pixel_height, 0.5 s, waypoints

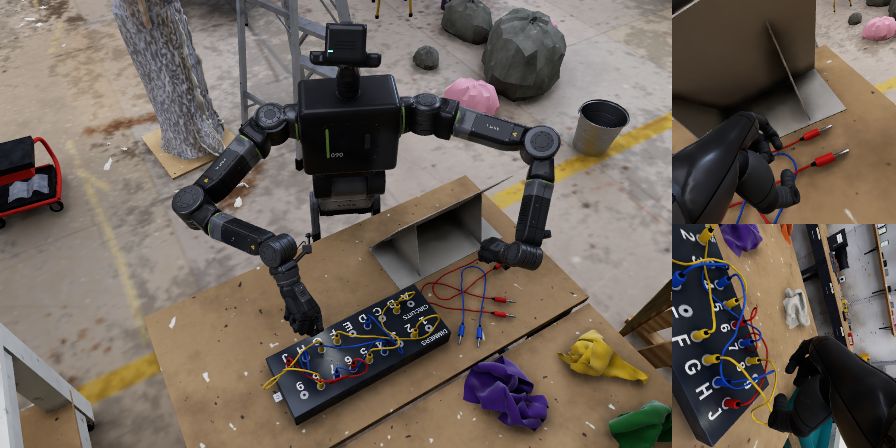R -122 1145 599, -25 91 -34, 80 0 -60, 17, tips 17 25 107, 17 70 108, 6 43 75, -10 40 67, -22 39 60. L 461 1275 900, 18 98 13, 56 0 -83, 16, tips 17 -25 106, 17 -69 108, 7 -44 74, -10 -40 66, -21 -39 59. Base. Camera 1365, -2 77 64, 100 3 0

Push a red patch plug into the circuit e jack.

R299329220500500500501t500500500i500500500m500500500r500500500l500501500 L498262027518507471501t500501501i500500500m500500500r500500499l500500500
